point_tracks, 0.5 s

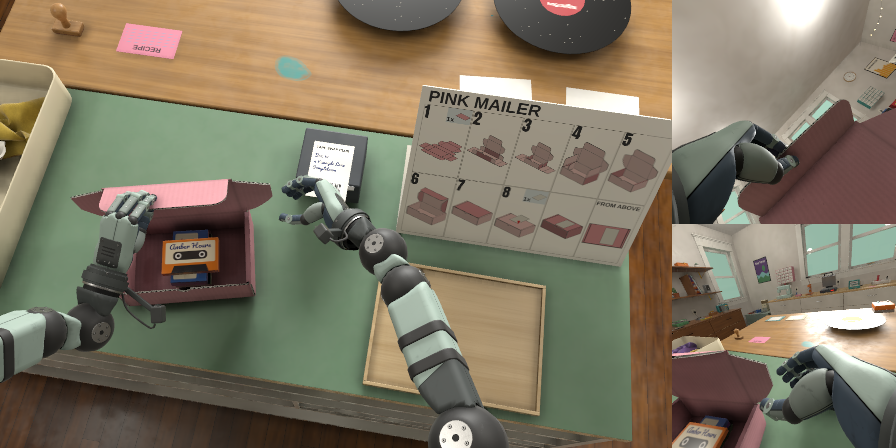R -79 -33 1022, -86 11 50, 10 -92 38, 35, tips 13 16 105, 17 63 105, 3 63 105, -10 64 102. L -288 -30 961, 26 -65 72, -12 72 69, 0, tips 17 -39 102, 17 -48 106, 6 -47 106, -12 -44 103. Base. Camera 1100, 1 -38 -92
0: (350.8, 193.0, 0.962)
1: (284.5, 218.0, 1.011)
2: (288.9, 187.8, 1.032)
3: (0.013, 0.016, 0.105)
4: (0.017, 0.063, 0.105)
5: (0.003, 0.063, 0.105)
6: (-0.010, 0.064, 0.102)
10: (107.3, 256.7, 0.875)
11: (148.5, 208.1, 0.968)
12: (147.5, 198.5, 0.954)
13: (0.017, -0.039, 0.102)
14: (0.017, -0.048, 0.106)
15: (0.006, -0.047, 0.106)
16: (-0.012, -0.044, 0.103)
base: (0.000, 0.000, 0.000)

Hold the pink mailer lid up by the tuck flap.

0: (350.9, 192.5, 0.964)
1: (284.6, 217.7, 1.013)
2: (289.1, 187.3, 1.034)
4: (0.017, 0.064, 0.106)
6: (-0.010, 0.063, 0.102)
10: (117.0, 268.9, 0.910)
11: (152.9, 212.0, 0.991)
12: (151.8, 204.3, 0.976)
13: (0.018, -0.067, 0.084)
14: (0.016, -0.025, 0.095)
15: (0.004, -0.033, 0.099)
16: (-0.010, -0.036, 0.100)
